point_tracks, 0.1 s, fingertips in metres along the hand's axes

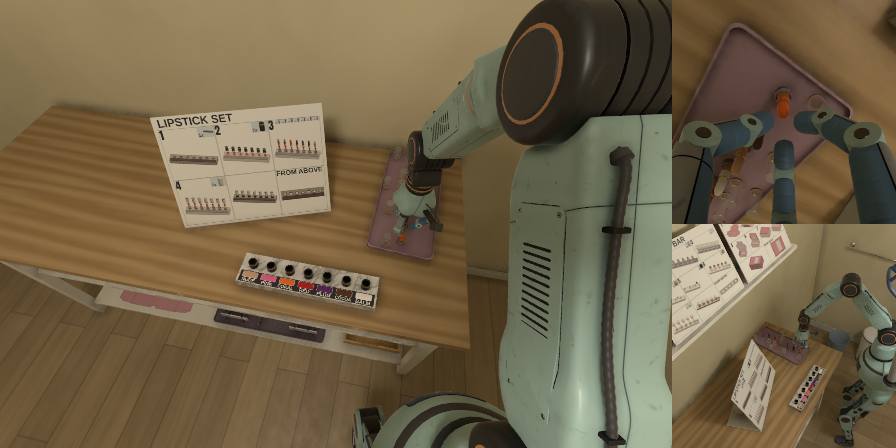R 178 2 789, 0 56 83, -99 -13 9, 20, tips 0 -18 147, 15 9 146, -16 9 147. Base. Head -3 56. Camera 746, 0 -56 -83
0: (414.9, 193.7, 0.690)
1: (412.9, 224.8, 0.787)
2: (397.0, 222.8, 0.791)
3 thumb: (0.000, -0.018, 0.147)
4 index: (0.015, 0.009, 0.146)
5 middle: (-0.016, 0.009, 0.147)
base: (0.000, 0.000, 0.000)
head: (-0.049, 0.977)

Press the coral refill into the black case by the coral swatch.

0: (414.8, 193.9, 0.689)
1: (412.9, 225.0, 0.787)
2: (396.8, 222.9, 0.791)
3 thumb: (0.000, -0.019, 0.146)
4 index: (0.016, 0.009, 0.146)
5 middle: (-0.016, 0.010, 0.147)
